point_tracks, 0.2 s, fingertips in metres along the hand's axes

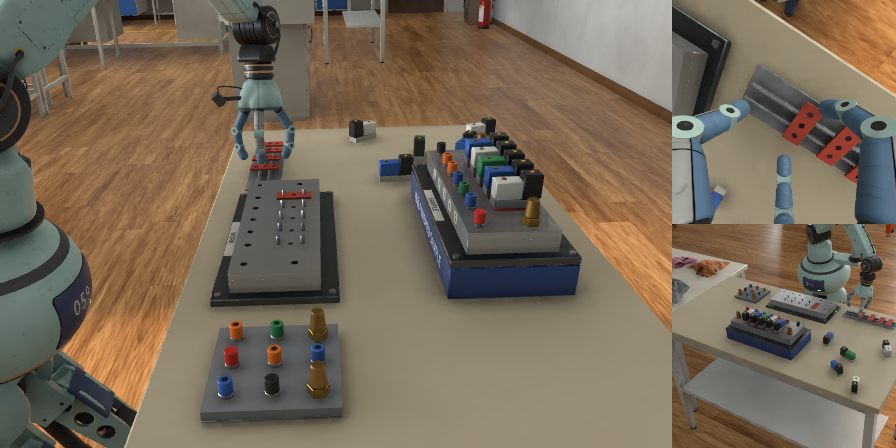R -149 -144 1253, 3 97 24, -2 -24 97, 81, tips 0 -48 146, 42 24 147, -42 24 147. Base. Camera 1294, -2 -90 -44
0: (259.1, 93.4, 1.223)
1: (260.2, 156.3, 1.204)
2: (264.7, 149.9, 1.302)
3 thumb: (0.000, -0.048, 0.146)
4 index: (0.042, 0.024, 0.147)
5 middle: (-0.042, 0.024, 0.147)
base: (0.000, 0.000, 0.000)

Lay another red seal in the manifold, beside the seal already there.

0: (259.5, 95.1, 1.225)
1: (260.6, 158.0, 1.205)
2: (265.0, 151.4, 1.303)
4 index: (0.043, 0.024, 0.146)
5 middle: (-0.042, 0.025, 0.146)
